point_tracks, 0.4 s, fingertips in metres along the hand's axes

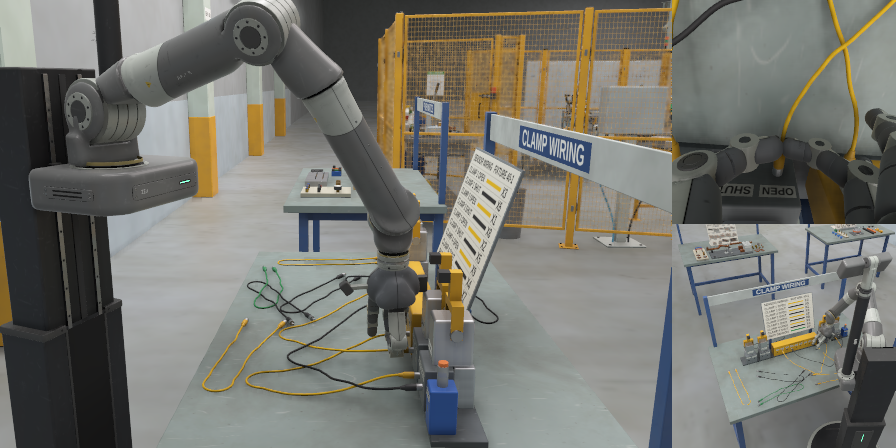R 112 245 1215, 3 96 29, -7 -29 95, 0, tips 0 -13 159, 30 95 176, 0 8 161, -30 95 176. Base. Camera 1409, 0 -97 -22
0: (392.1, 291.4, 1.180)
1: (393.0, 350.4, 1.206)
2: (391.4, 345.4, 1.225)
3 thumb: (0.000, -0.013, 0.159)
4 index: (0.030, 0.095, 0.176)
5 middle: (0.000, 0.008, 0.161)
6 ring: (-0.030, 0.095, 0.176)
base: (0.000, 0.000, 0.000)

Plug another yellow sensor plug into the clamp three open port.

0: (391.9, 291.1, 1.180)
1: (393.4, 351.4, 1.201)
2: (390.9, 343.8, 1.230)
3 thumb: (0.000, -0.018, 0.158)
4 index: (0.030, 0.120, 0.161)
5 middle: (0.000, 0.017, 0.160)
6 ring: (-0.030, 0.119, 0.161)
